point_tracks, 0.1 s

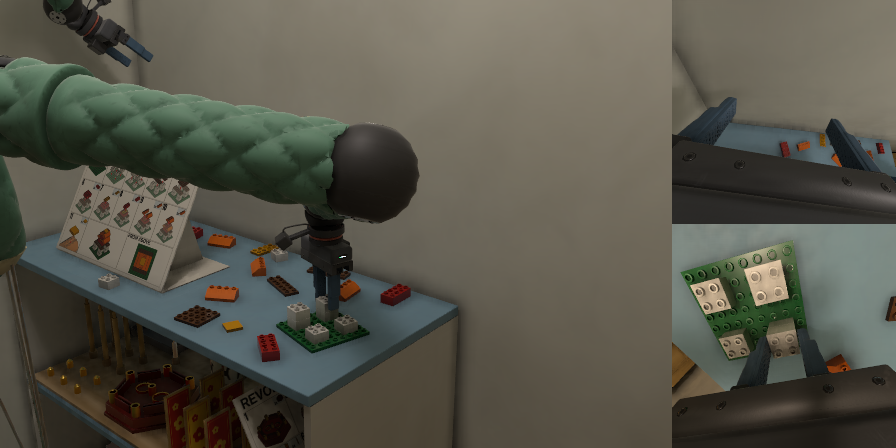R -17 145 1430, 1 95 33, -56 -27 79, 34. L -497 -411 1849, 65 46 60, 65 6 -76, 110. Base. Camera 643, -1 -95 -32
0: (325.0, 239.8, 1.391)
1: (333.8, 303.3, 1.409)
2: (318.4, 293.6, 1.451)
10: (94.2, 27.8, 1.777)
11: (147.2, 54.8, 1.800)
12: (123.7, 60.4, 1.898)
base: (0.000, 0.000, 0.000)

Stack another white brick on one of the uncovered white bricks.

0: (325.2, 240.6, 1.391)
1: (335.5, 305.1, 1.405)
2: (316.8, 293.3, 1.456)
10: (94.4, 27.9, 1.777)
11: (147.4, 54.9, 1.800)
12: (123.9, 60.4, 1.898)
